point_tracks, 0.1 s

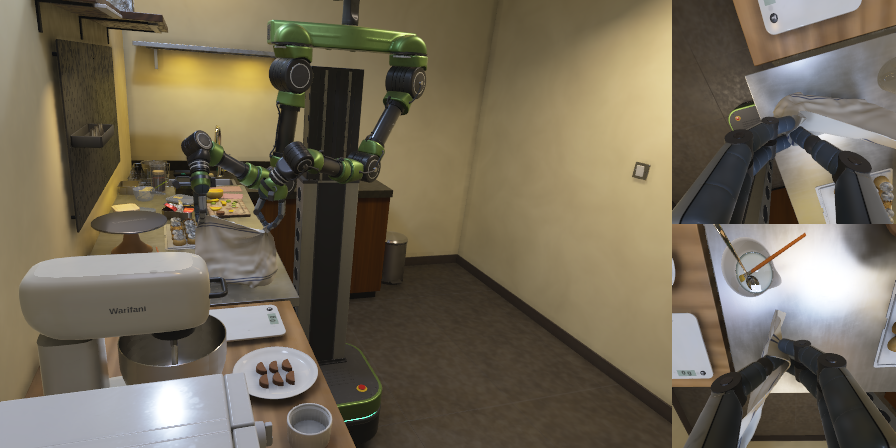R -432 -19 1509, -6 95 31, -37 -31 87, 0, tips 0 -7 145, 12 2 147, -12 2 147. L -205 4 1485, -10 95 29, -99 -11 2, 0, tips 0 15 144, 12 3 145, -12 2 146. Camera 1606, 7 -95 -31
0: (199.6, 180.7, 1.472)
1: (201.2, 218.0, 1.501)
2: (200.4, 216.2, 1.518)
3: (0.000, -0.007, 0.145)
4: (0.012, 0.002, 0.147)
5: (-0.012, 0.002, 0.147)
10: (272.4, 187.3, 1.450)
11: (267.0, 223.9, 1.485)
12: (273.2, 224.5, 1.485)
13: (0.000, 0.015, 0.144)
14: (0.012, 0.003, 0.145)
15: (-0.012, 0.002, 0.146)

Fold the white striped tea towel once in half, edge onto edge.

0: (202.8, 184.9, 1.515)
1: (204.8, 221.0, 1.545)
2: (204.1, 219.2, 1.563)
3: (0.000, 0.013, 0.135)
4: (0.012, -0.015, 0.139)
5: (-0.012, -0.015, 0.139)
10: (276.9, 191.6, 1.504)
11: (268.7, 226.9, 1.531)
12: (274.7, 228.0, 1.531)
13: (0.000, 0.000, 0.137)
14: (0.012, 0.014, 0.138)
15: (-0.012, 0.015, 0.139)
